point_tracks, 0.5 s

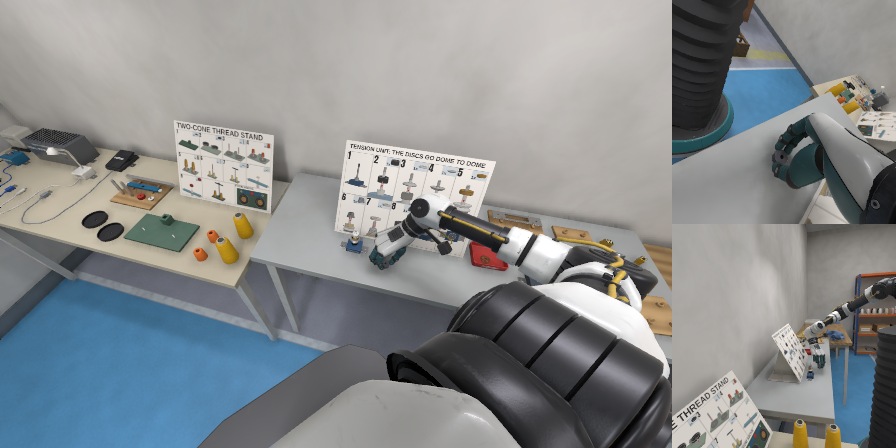R 150 117 758, 0 64 77, -97 18 -15, 17, tips 15 30 124, 24 61 126, 5 63 125, -10 43 56, -22 42 51. Base. Head -32 50. Camera 688, 0 -64 -77
0: (391.9, 238.1, 0.666)
1: (390.9, 260.8, 0.760)
2: (379.2, 263.4, 0.755)
3: (0.015, 0.030, 0.124)
4: (0.024, 0.061, 0.126)
5: (0.005, 0.063, 0.125)
6: (-0.010, 0.043, 0.056)
7: (-0.022, 0.042, 0.051)
base: (0.000, 0.000, 0.000)
head: (-0.560, 0.873)

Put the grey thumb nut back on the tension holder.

0: (390.6, 231.5, 0.651)
1: (387.4, 255.9, 0.745)
2: (380.1, 257.5, 0.741)
3: (0.016, 0.047, 0.119)
4: (0.022, 0.051, 0.123)
5: (0.005, 0.055, 0.121)
6: (-0.010, 0.044, 0.056)
7: (-0.021, 0.041, 0.052)
